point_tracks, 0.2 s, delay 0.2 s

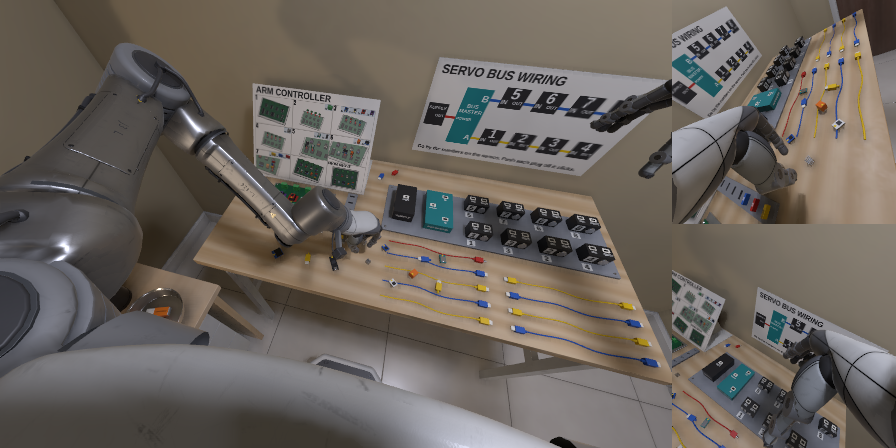R 485 -135 413, -29 53 79, 8 -81 58, 104, tips 9 -10 133, 25 112 135, 6 113 135, -11 113 131. L 75 62 668, 3 57 82, -91 36 -22, 13, tips 15 -30 134, 17 -71 135, 7 -47 80, -11 -43 71. Base. Head 14 54. Camera 648, 0 -58 -82
0: (735.9, 69.7, 0.317)
1: (646.8, 168.1, 0.377)
2: (602.3, 122.0, 0.448)
3: (0.009, -0.010, 0.133)
4: (0.025, 0.112, 0.135)
5: (0.006, 0.113, 0.135)
6: (-0.011, 0.113, 0.131)
10: (365.8, 220.0, 0.569)
11: (357.1, 247.8, 0.664)
12: (367.6, 243.3, 0.671)
13: (0.015, -0.030, 0.134)
14: (0.017, -0.071, 0.135)
15: (0.007, -0.047, 0.080)
16: (-0.011, -0.043, 0.071)
base: (0.000, 0.000, 0.000)
head: (0.250, 0.950)

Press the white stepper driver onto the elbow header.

0: (736.0, 69.8, 0.318)
1: (646.9, 168.2, 0.377)
2: (602.4, 122.1, 0.448)
5: (0.007, 0.113, 0.135)
10: (397.8, 245.6, 0.537)
11: (384.2, 271.5, 0.631)
12: (393.8, 265.0, 0.641)
13: (0.016, -0.030, 0.134)
14: (0.016, -0.071, 0.135)
head: (0.252, 0.949)
